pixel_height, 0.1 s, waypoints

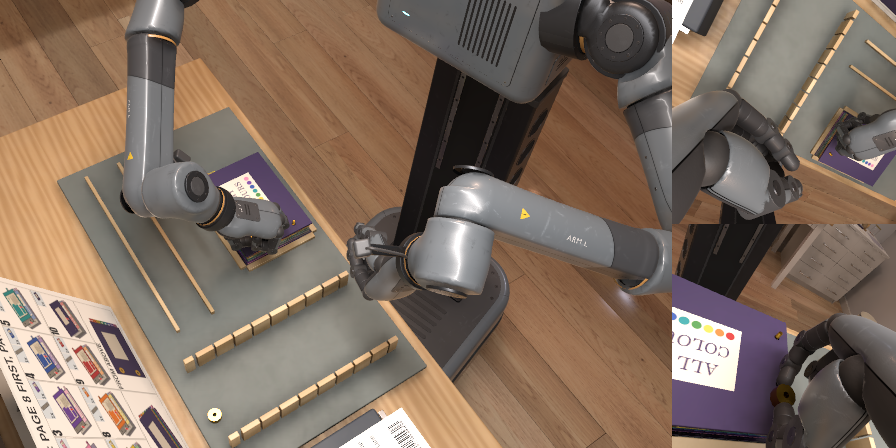R -57 1046 660, 3 100 1, 98 -3 20, 6, tips 17 30 107, 25 59 110, 6 45 63, -14 43 56. L 86 834 537, -30 36 88, 6 -92 39, 5, tips 17 -36 124, 24 -58 124, 6 -58 124, -14 -58 121. Camera 1091, 5 83 56, 100 -6 0

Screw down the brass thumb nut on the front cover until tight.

R257243045500525500494t501506498i499492496m500500500r500500500 L360239257499500500500t501499500i500501500m500500500r500500500
